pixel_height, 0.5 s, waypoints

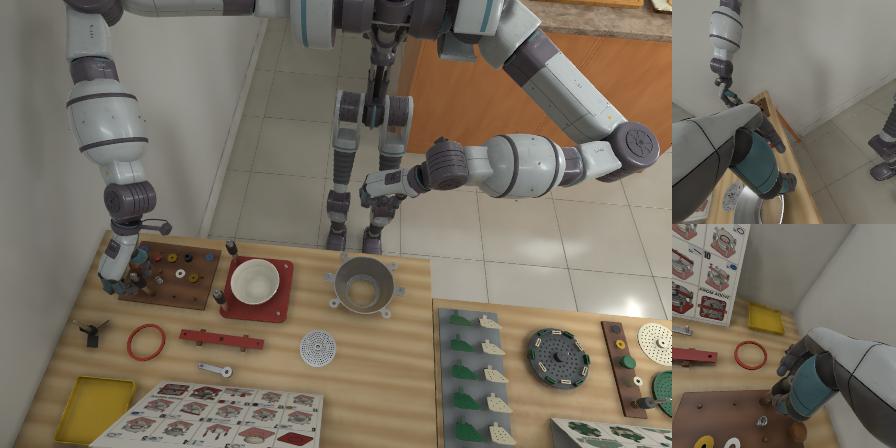R -488 988 391, 1 100 0, -58 1 -81, 31, tips 21 32 153, 34 84 154, 9 84 154. L 143 887 570, -2 100 3, 99 2 -12, 23, tips 21 -28 153, 22 -88 154, 9 -54 93. Base. Camera 1113, 3 87 50, 100 -3 0

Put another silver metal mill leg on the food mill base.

R136278125501500500486t500506500i500492500m500490500 L378204225500500500501t500500500i500500500m500500500 B500500500
